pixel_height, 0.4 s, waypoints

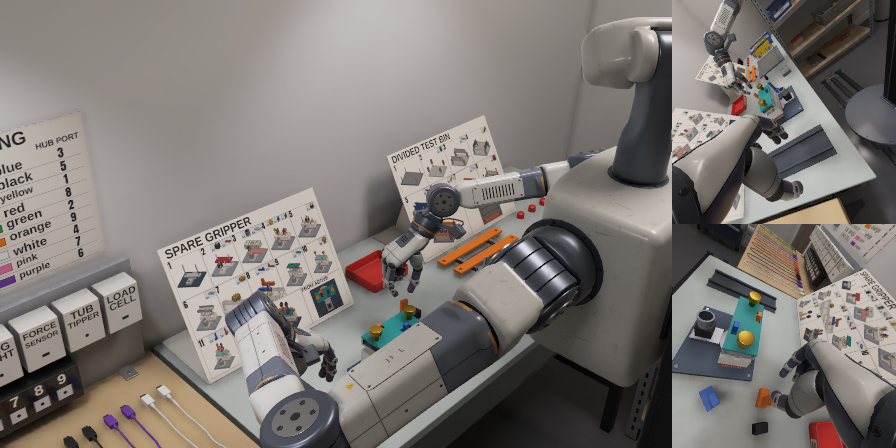R 149 946 1357, 3 100 -5, -93 1 -37, 13, tips 15 26 124, 16 64 124, 6 44 73, -10 40 66, -21 39 59. L -44 891 984, 0 100 0, -66 0 -75, 67, tips 15 -6 124, 24 -88 126, 7 -88 126, -10 -40 66, -22 -39 59. Base. Camera 1059, 0 50 87, 100 0 0

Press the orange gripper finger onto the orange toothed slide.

R404289096499475501505t500498501i500507501m500500502r499500500l501500501 L309384168500500500501t500500500i500500500m500500500r500500500l500500500 B500500500
